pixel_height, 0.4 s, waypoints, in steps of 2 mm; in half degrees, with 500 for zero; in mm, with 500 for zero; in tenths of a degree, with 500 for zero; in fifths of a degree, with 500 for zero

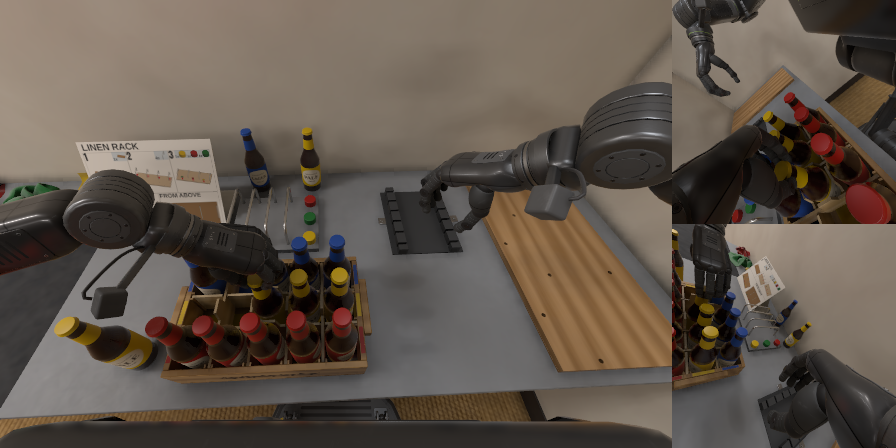R 178 331 277, -3 100 2, -70 -4 71, 43, tips 15 18 125, 21 76 125, 3 76 125, -13 76 121, -27 79 109. L -138 415 197, 4 100 5, -100 5 -5, 18, tips 16 -30 124, 21 -63 125, 4 -64 125, -13 -59 122, -28 -62 109. Base. Head 0 52. Camera 1433, 0 79 61, 100 0 0

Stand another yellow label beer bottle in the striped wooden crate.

R444214551500500500499t500501500i500500500m500500500r500500500l500499500 L255282508500500500485t500486496i499505499m500509496r500499500l500499500 B500500500 E499500
